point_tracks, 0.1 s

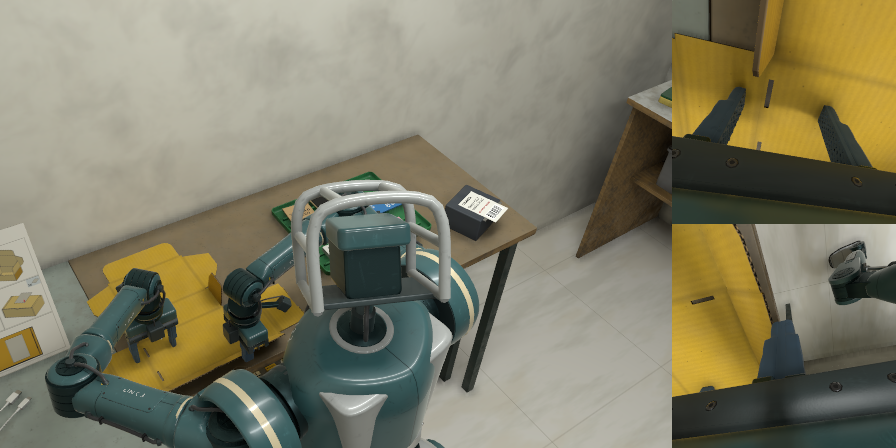R -191 281 1498, -4 75 66, 56 56 -61, 0. L -407 279 1558, -6 74 67, 83 -34 45, 75. Base. Camera 1274, 5 -75 -66
0: (244.1, 316.5, 1.419)
1: (244.4, 350.3, 1.504)
2: (248.9, 356.6, 1.492)
10: (146.8, 312.4, 1.478)
11: (173.3, 338.8, 1.579)
12: (133.2, 356.6, 1.536)
base: (0.000, 0.000, 0.000)

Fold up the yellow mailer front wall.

0: (236.9, 305.7, 1.431)
1: (237.1, 339.7, 1.516)
2: (241.5, 345.8, 1.504)
10: (147.5, 316.2, 1.485)
11: (174.0, 342.5, 1.586)
12: (134.0, 360.2, 1.544)
